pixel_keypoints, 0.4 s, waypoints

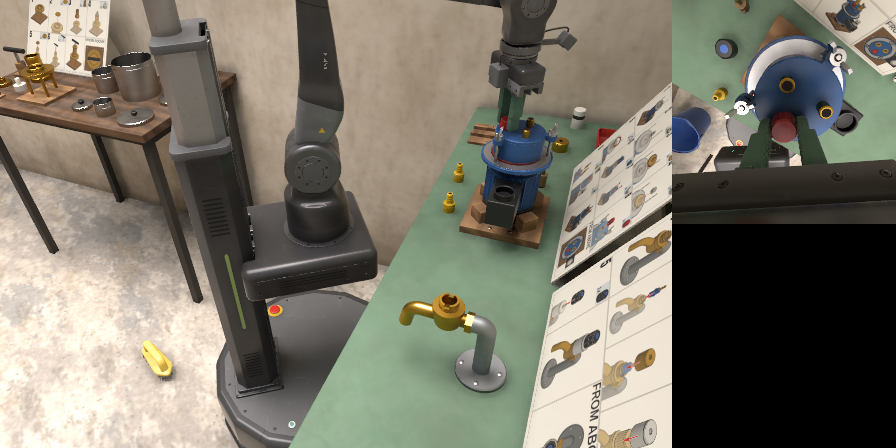R 331 -199 991, 6 79 61, 25 58 -77, 26. Base. Camera 1459, -6 -79 -61

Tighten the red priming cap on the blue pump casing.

R680252500654340495686348506 B500500500
